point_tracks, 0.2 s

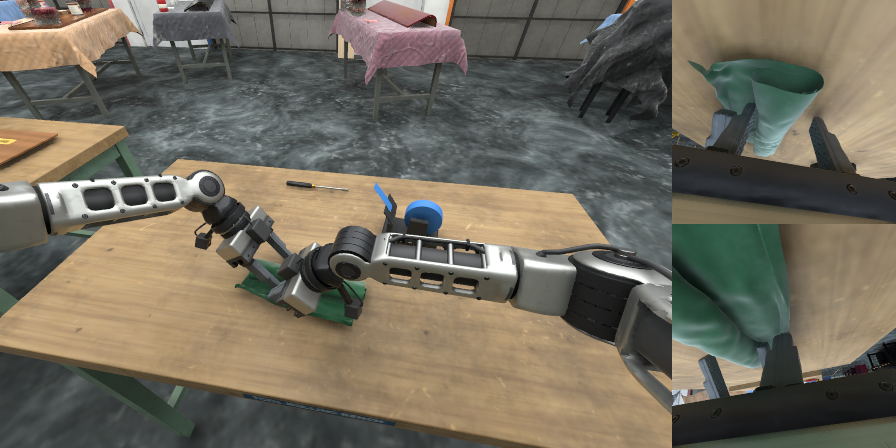R -110 131 528, -65 43 63, -25 66 -71, 0. L -114 89 579, 56 70 45, 25 -66 71, 62. Base. Camera 1327, 0 -73 -68
0: (314.6, 272.7, 0.453)
1: (277.8, 289.1, 0.536)
2: (273.5, 298.0, 0.521)
10: (236.9, 226.1, 0.525)
11: (286.3, 252.1, 0.608)
12: (270.8, 283.0, 0.550)
base: (0.000, 0.000, 0.000)

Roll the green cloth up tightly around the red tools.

0: (314.2, 275.4, 0.458)
1: (277.8, 291.1, 0.540)
2: (273.5, 300.2, 0.526)
10: (237.0, 226.1, 0.525)
11: (286.4, 252.3, 0.608)
12: (270.9, 283.1, 0.550)
